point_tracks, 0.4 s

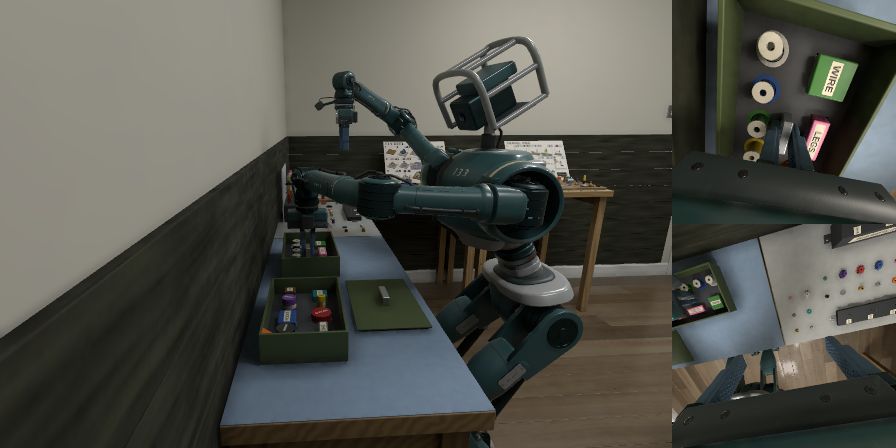R 27 -269 1326, 0 97 26, -7 -26 96, 110. L -80 77 1106, 0 97 26, 99 -3 10, 12. Base. Camera 400, 0 -97 -26
0: (342.9, 108.4, 1.295)
1: (344.6, 146.0, 1.263)
2: (341.1, 143.7, 1.388)
10: (306.1, 209.1, 1.075)
11: (312.5, 249.8, 1.107)
12: (301.4, 250.1, 1.104)
base: (0.000, 0.000, 0.000)

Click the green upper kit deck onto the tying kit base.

0: (343.0, 108.4, 1.295)
1: (344.7, 146.0, 1.263)
2: (341.2, 143.7, 1.388)
10: (305.3, 189.8, 1.030)
11: (311.0, 232.8, 1.063)
12: (301.4, 233.1, 1.060)
